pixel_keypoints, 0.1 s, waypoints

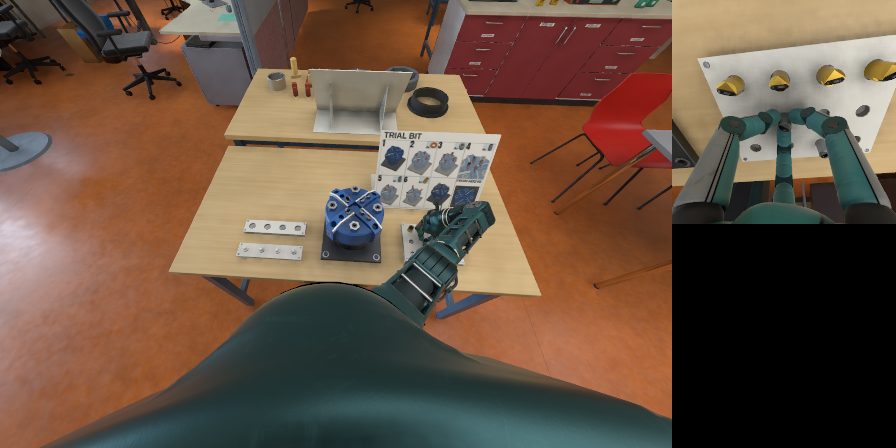R 333 60 828, 0 52 85, 77 54 -34, 13, tips 0 -14 153, 13 8 153, -13 8 153. Camera 767, 0 -53 -85

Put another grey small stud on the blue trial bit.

R601498501585521498590525503t500503498i495497498m504497498
